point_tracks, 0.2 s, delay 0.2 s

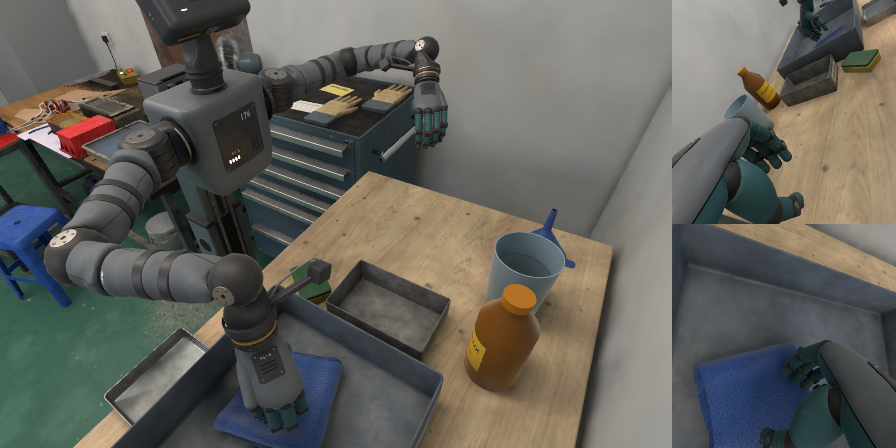R -78 241 561, -10 49 87, 42 81 -41, 59, tips 15 10 124, 21 84 125, 4 84 125, -13 85 122, -27 83 111. L 209 -207 914, 5 87 49, 8 -49 87, 36, tips 15 -21 124, 21 -73 126, 4 -72 126, -13 -73 121, -28 -75 109. Camera 628, -6 -75 -65
0: (281.2, 369.7, 0.457)
1: (274.5, 356.0, 0.577)
2: (293.3, 407.4, 0.545)
3: (0.015, 0.010, 0.124)
4: (0.021, 0.084, 0.125)
5: (0.004, 0.084, 0.125)
6: (-0.013, 0.085, 0.122)
7: (-0.027, 0.083, 0.111)
10: (422.3, 88.7, 0.856)
11: (417.7, 136.2, 0.939)
12: (420.4, 142.9, 0.890)
13: (0.015, -0.021, 0.124)
14: (0.021, -0.073, 0.126)
15: (0.004, -0.072, 0.126)
16: (-0.013, -0.073, 0.121)
17: (-0.028, -0.075, 0.109)

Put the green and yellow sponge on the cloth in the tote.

0: (258.1, 320.5, 0.450)
1: (261.2, 336.7, 0.562)
2: (281.2, 383.8, 0.516)
5: (0.004, 0.085, 0.125)
6: (-0.013, 0.084, 0.122)
7: (-0.028, 0.086, 0.110)
10: (422.0, 88.5, 0.856)
11: (417.4, 136.0, 0.939)
12: (420.1, 142.7, 0.890)
13: (0.015, -0.020, 0.124)
16: (-0.013, -0.072, 0.122)
17: (-0.028, -0.074, 0.109)
